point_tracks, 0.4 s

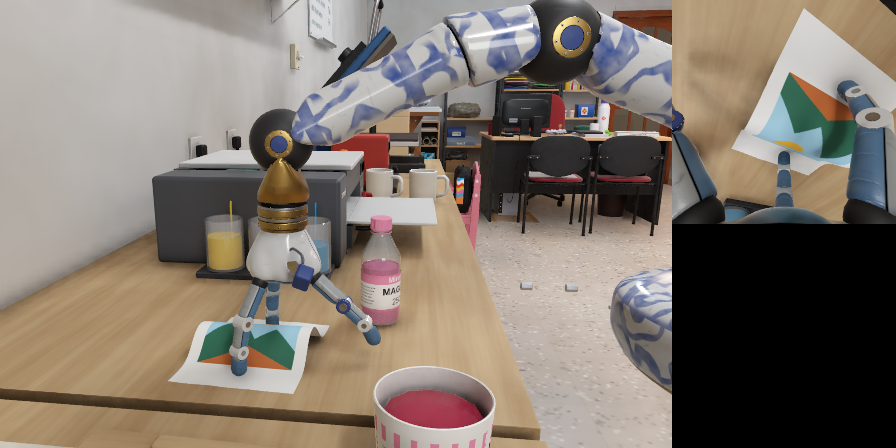R -65 148 699, -1 97 24, -98 -5 18, 142, tips 0 -112 126, 63 36 149, -61 35 150. Camera 320, 0 -97 -23
0: (282.3, 249.3, 0.670)
1: (347.0, 346.6, 0.684)
2: (223.1, 334.6, 0.713)
3: (0.000, -0.112, 0.126)
4: (0.063, 0.036, 0.149)
5: (-0.061, 0.035, 0.150)

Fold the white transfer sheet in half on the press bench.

0: (282.4, 252.2, 0.671)
1: (334.9, 347.5, 0.688)
2: (236.4, 338.9, 0.712)
4: (0.032, 0.019, 0.151)
5: (-0.032, 0.018, 0.152)
